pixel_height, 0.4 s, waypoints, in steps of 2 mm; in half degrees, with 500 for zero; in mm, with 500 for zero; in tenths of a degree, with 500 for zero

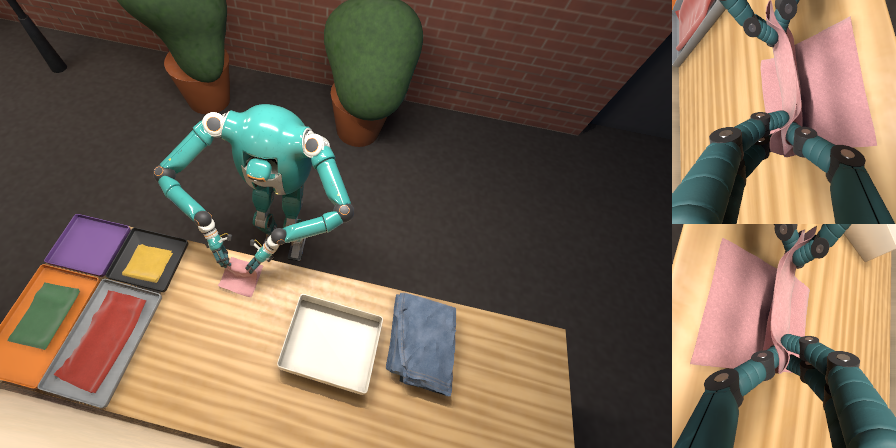R -418 1596 660, 37 73 -58, 0 -62 -78, 0, tips 0 -7 146, 12 5 147, -12 6 148. L -306 1593 633, -59 72 -36, 34 63 70, 0, tips 0 6 145, 12 -3 147, -12 -4 148. Base. Camera 2483, 5 87 48, 100 -5 0

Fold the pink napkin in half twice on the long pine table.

R229261429501500500501t500529482i500477487m500475486 L252266432501500500500t500473484i500521488m500524487 B500499500
